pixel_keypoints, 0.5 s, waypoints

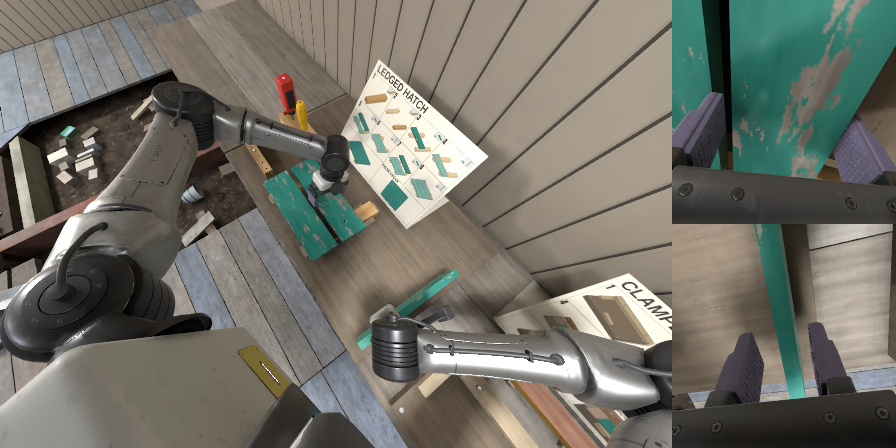R 134 228 513, 25 21 95, 55 77 -31, 42. L -30 -97 726, -17 48 86, 82 -42 39, 94. Base. Head 41 68. Camera 712, 0 -38 -93

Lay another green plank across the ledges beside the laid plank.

R557668500 L492419496501448497471467496 B500500500
